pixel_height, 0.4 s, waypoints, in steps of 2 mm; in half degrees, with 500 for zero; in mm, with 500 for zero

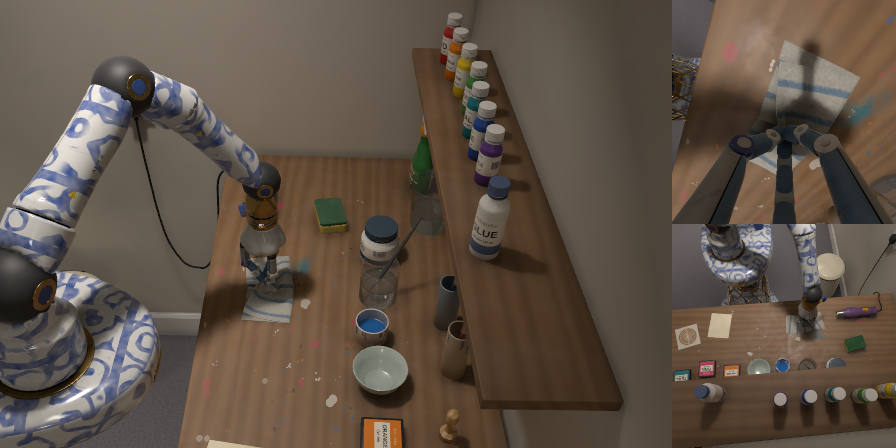R -111 1065 1049, -1 100 -1, 100 1 1, 0, tips 0 -5 148, 6 3 147, -8 6 148. Camera 1865, 3 66 75, 100 -4 0

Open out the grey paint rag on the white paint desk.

R266273401500500500524t500522486i475486481m527483479
